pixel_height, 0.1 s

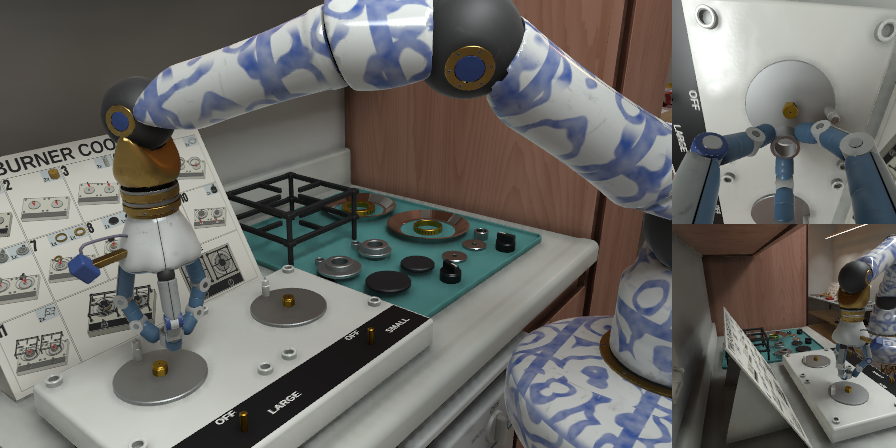R -196 370 621, 1 100 0, -39 0 92, 23, tips 0 -18 146, 17 10 146, -18 11 146. Base. Camera 472, -1 36 93, 100 2 0

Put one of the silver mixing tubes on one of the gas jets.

R156343091500499501485t500504498i494498498m506496497 B500500500
